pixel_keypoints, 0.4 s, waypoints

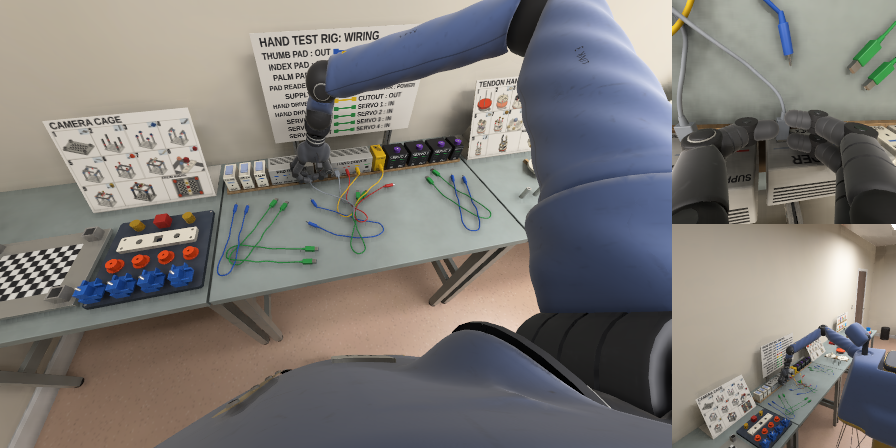R -100 -172 856, -20 51 84, -96 7 -27, 7, tips 0 -18 159, 15 10 160, -15 15 160. Base. Head -12 52. Camera 613, 0 -61 -79

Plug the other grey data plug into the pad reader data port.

R476393503474429501470429505t500510495i500492497m500491496 B500500500
